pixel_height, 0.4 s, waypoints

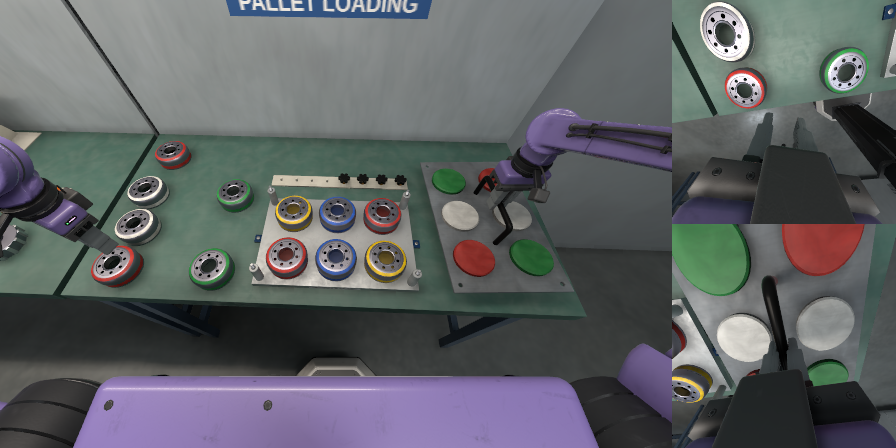R 404 523 399, 0 100 -1, 100 0 1, 14. L -470 455 249, 0 100 0, 92 0 -39, 32. Base. Head 0 57. Camera 648, 0 84 54, 100 0 0

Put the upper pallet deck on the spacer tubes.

R499197143501500500487 L098242192500500500500 B500500500
